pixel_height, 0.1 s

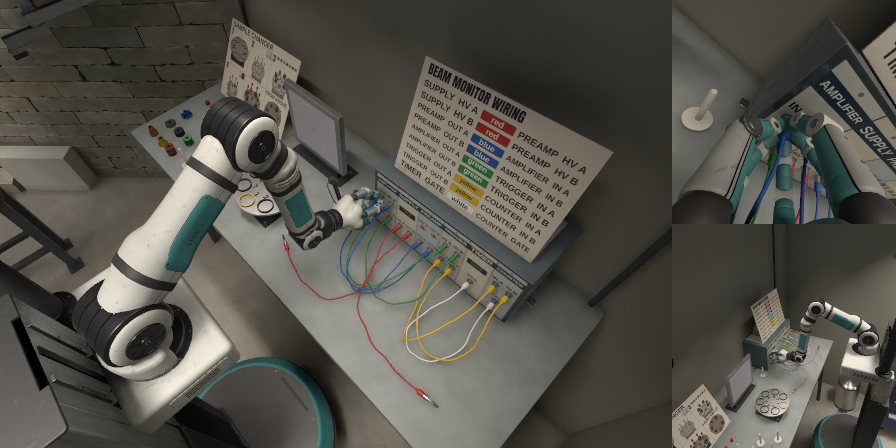R 50 922 709, 73 31 61, 59 16 -79, 8, tips 0 -11 146, 12 -3 146, 7 10 146, -7 11 147, -11 -4 147. Base. Camera 1064, -6 82 56, 100 7 0

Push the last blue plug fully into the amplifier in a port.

R375199141500500500499t500499500i501500500m500501500r499500500l499500500 B500500500
